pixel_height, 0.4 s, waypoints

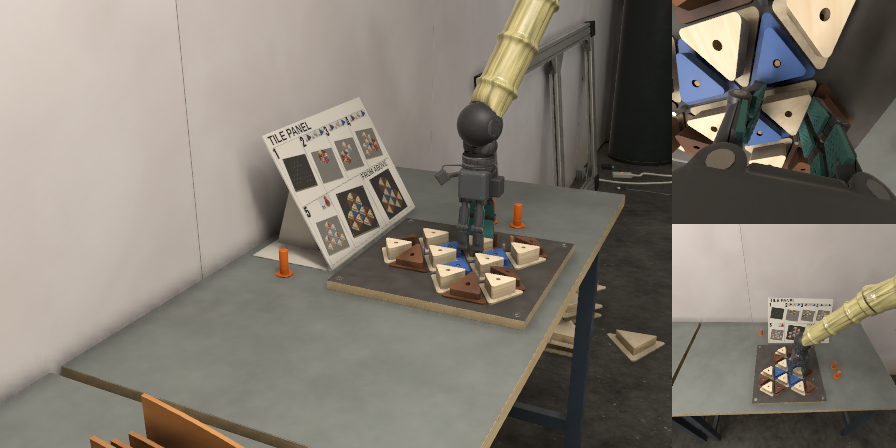R 267 570 1421, 1 100 -1, 48 1 88, 53. Base. Camera 625, -1 35 94, 100 3 0

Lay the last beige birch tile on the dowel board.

R475228072500498500500 B500500500
